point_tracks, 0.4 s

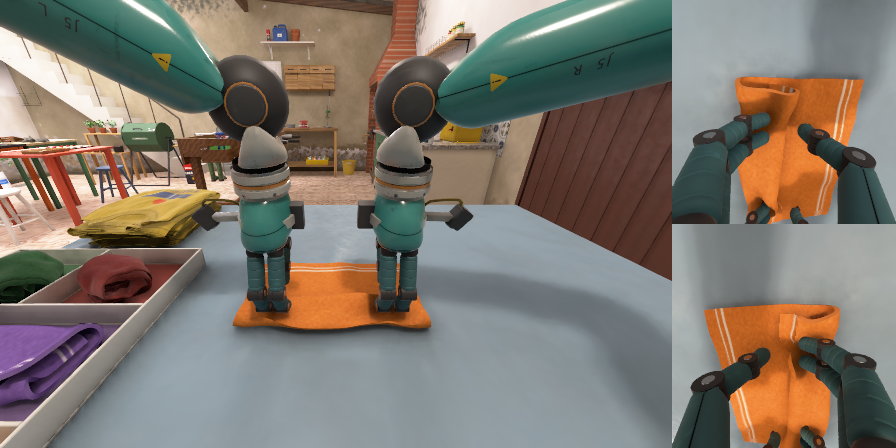R 71 90 341, 0 86 50, -1 50 -86, 31, tips 0 -24 145, 12 24 146, -12 24 146. L -79 90 340, 0 86 51, 1 -51 86, 30, tips 0 24 146, 12 -23 147, -12 -24 147. Base. Head 0 24. Camera 250, 0 -91 -41
0: (396.2, 211.3, 0.281)
1: (382.3, 274.1, 0.363)
2: (388.5, 300.4, 0.319)
3: (0.000, -0.024, 0.145)
4: (0.012, 0.024, 0.146)
5: (-0.012, 0.024, 0.146)
10: (266.6, 211.7, 0.279)
11: (282.7, 274.5, 0.362)
12: (275.3, 300.7, 0.318)
13: (0.000, 0.024, 0.146)
14: (0.012, -0.023, 0.147)
15: (-0.012, -0.024, 0.147)
base: (0.000, 0.000, 0.000)
head: (0.000, 0.422)

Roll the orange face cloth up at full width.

0: (395.9, 211.8, 0.282)
1: (382.2, 274.8, 0.363)
2: (388.2, 300.2, 0.321)
4: (0.012, 0.022, 0.146)
5: (-0.012, 0.022, 0.147)
10: (264.9, 205.0, 0.274)
11: (281.7, 269.9, 0.357)
12: (273.9, 296.6, 0.313)
14: (0.012, -0.024, 0.147)
15: (-0.012, -0.023, 0.147)
